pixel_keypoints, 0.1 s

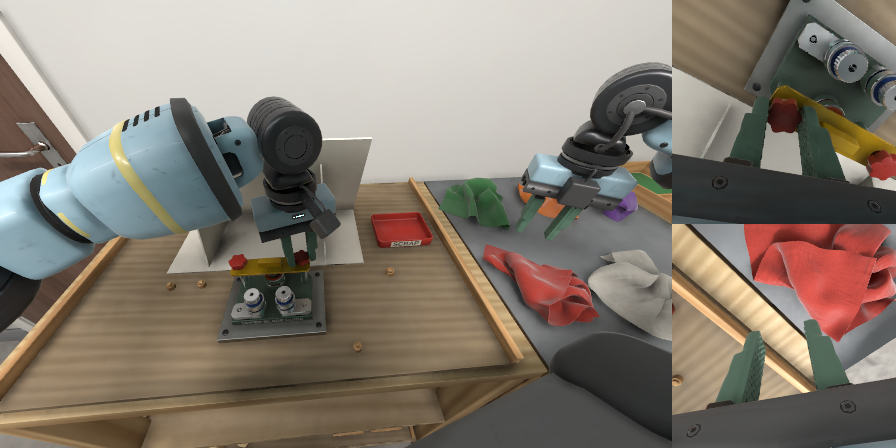R 354 7 425, 0 75 66, 90 29 -33, 34. L -60 54 413, 0 75 66, -93 25 -28, 26. Base. Camera 1289, 0 -75 -66

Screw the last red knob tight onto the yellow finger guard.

R744413500 L456461502448553497481539507 B500500500
